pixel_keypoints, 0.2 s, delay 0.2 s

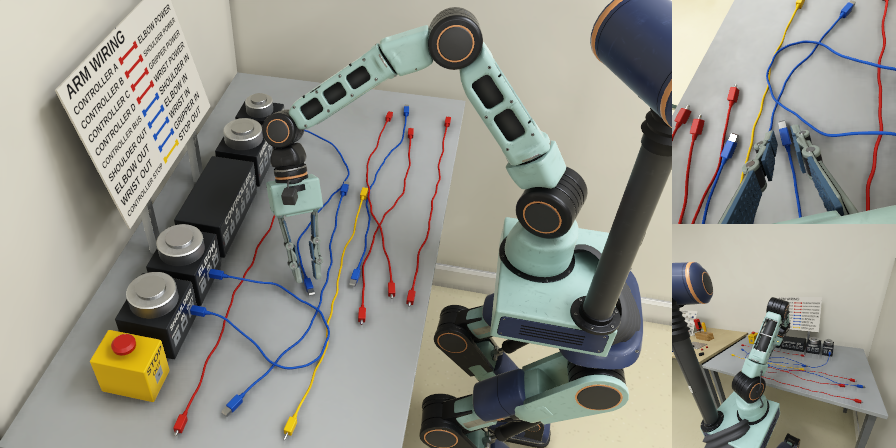R -58 90 1384, 14 96 24, -96 19 -20, 25. Base. Camera 1055, 0 -73 -68

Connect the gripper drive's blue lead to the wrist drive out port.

R461486506481569506460576506 B500500500
